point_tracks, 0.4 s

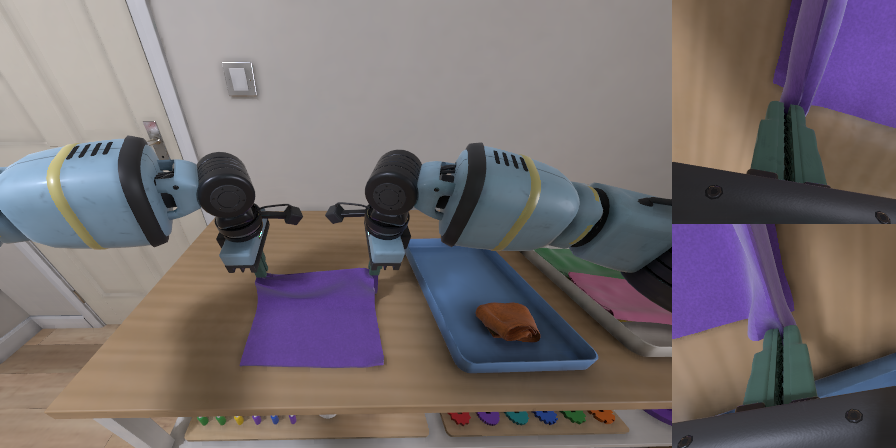R 79 89 459, -1 71 71, -2 -71 71, 3. L -153 93 458, 0 71 71, 1 71 -71, 3. Base. Head 0 32. Camera 1182, 0 -85 -53
0: (383.1, 225.6, 0.374)
1: (374.1, 271.2, 0.452)
2: (372.6, 261.9, 0.467)
10: (242.9, 227.8, 0.373)
11: (258.9, 273.4, 0.450)
12: (261.4, 263.6, 0.466)
base: (0.000, 0.000, 0.000)
head: (0.000, 0.559)

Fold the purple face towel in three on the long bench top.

0: (385.8, 234.6, 0.352)
1: (376.2, 278.8, 0.433)
2: (374.7, 268.9, 0.448)
10: (237.0, 237.4, 0.353)
11: (255.0, 280.7, 0.434)
12: (257.3, 271.6, 0.447)
